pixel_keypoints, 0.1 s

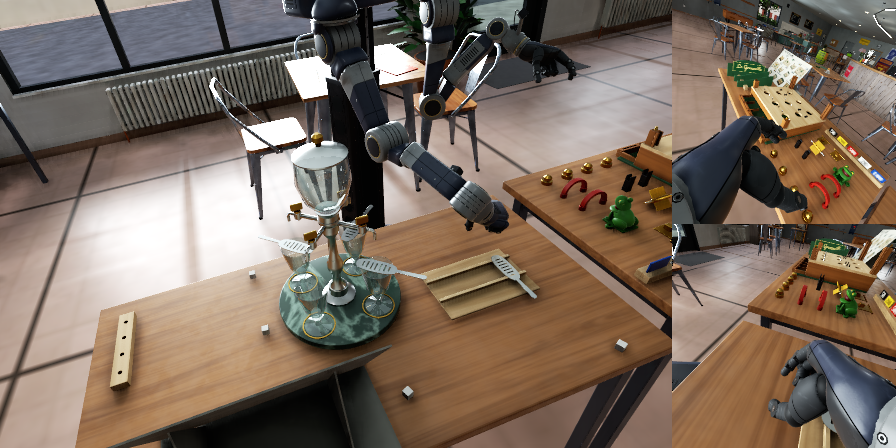R 386 1 1092, -4 46 89, 94 -27 19, 23, tips 15 20 124, 15 74 126, 6 43 74, -10 40 66, -21 39 60. L 655 -441 1209, 13 94 -31, -99 14 0, 85, tips 15 4 124, 24 -96 126, 7 -96 125, -10 -40 66, -21 -39 59. Base. Camera 765, -10 -79 -61

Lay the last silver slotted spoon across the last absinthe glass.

R659469498633505498649498499t499500500i500500500m500500500r500500500l500500500 L706232497702284497733278497t500499500i500500500m500500500r500500500l500500499 B542484500
